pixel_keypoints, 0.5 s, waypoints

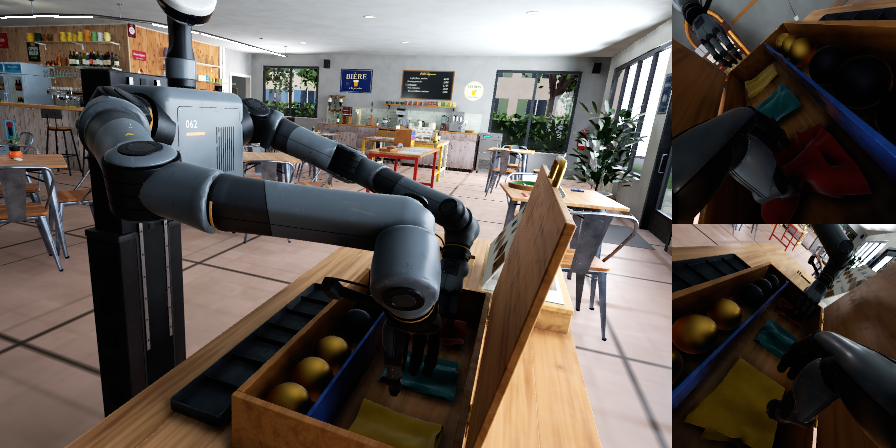R 93 213 605, -6 96 26, 42 -21 88, 40, tips 17 18 123, 26 75 124, 6 75 124, -15 75 121. L 228 211 962, -6 96 26, 39 -22 90, 41, tips 17 -19 123, 26 -76 124, 6 -77 124, -15 -77 121. Base. Camera 495, 6 -96 -26

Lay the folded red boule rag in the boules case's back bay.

R572605500557737503569706497t500500500i500500500m500500501r500500500 L603577502599643498596659505t500501500i500502500m500501500r500502500 B500500500
